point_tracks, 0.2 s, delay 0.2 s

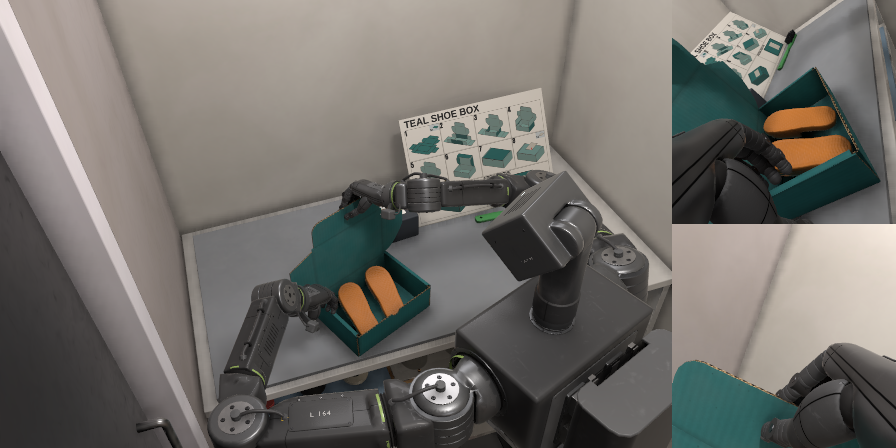R 22 -27 1387, -53 59 62, -59 -77 23, 3, tips 13 30 106, 18 47 107, 4 45 106, -11 43 102, -23 49 92. L -26 205 1356, 14 68 72, -58 64 -50, 39, tips 12 -13 104, 17 -66 105, 3 -65 105, -10 -66 102, -23 -68 92. Base. Camera 1203, -9 -74 -67
0: (375.3, 176.8, 1.314)
1: (348.0, 214.8, 1.385)
2: (341.8, 206.8, 1.390)
3: (0.013, 0.030, 0.106)
4: (0.018, 0.047, 0.107)
5: (0.004, 0.045, 0.106)
6: (-0.011, 0.043, 0.102)
7: (-0.023, 0.049, 0.092)
10: (314.1, 283.3, 1.270)
11: (314.9, 326.9, 1.342)
12: (331.1, 307.4, 1.371)
13: (0.012, -0.013, 0.104)
14: (0.017, -0.066, 0.105)
15: (0.003, -0.065, 0.105)
16: (-0.010, -0.066, 0.102)
17: (-0.023, -0.068, 0.092)
base: (0.000, 0.000, 0.000)

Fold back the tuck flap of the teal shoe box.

0: (375.1, 177.0, 1.314)
1: (347.4, 214.4, 1.386)
2: (342.1, 207.5, 1.391)
3: (0.018, 0.068, 0.083)
4: (0.016, 0.026, 0.096)
5: (0.004, 0.037, 0.100)
6: (-0.011, 0.040, 0.102)
7: (-0.023, 0.042, 0.092)
10: (314.0, 283.4, 1.271)
11: (314.8, 326.9, 1.342)
12: (330.9, 307.5, 1.371)
13: (0.012, -0.014, 0.104)
14: (0.017, -0.065, 0.105)
16: (-0.010, -0.066, 0.101)
17: (-0.023, -0.067, 0.092)
